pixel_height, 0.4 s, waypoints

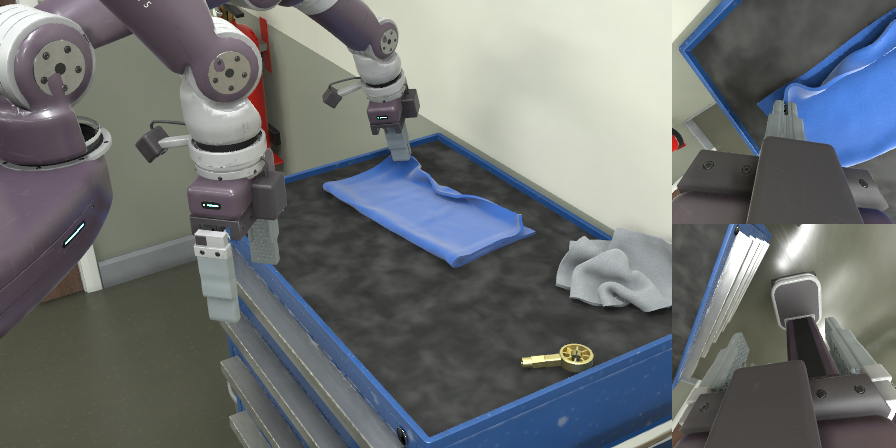R -119 483 754, 0 100 0, -30 0 -95, 94. L 68 656 1394, 18 96 20, -23 24 -94, 3. Camera 708, -3 49 87, 100 6 0

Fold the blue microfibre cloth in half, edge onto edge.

R244278225500500500500 L403156035500499500497
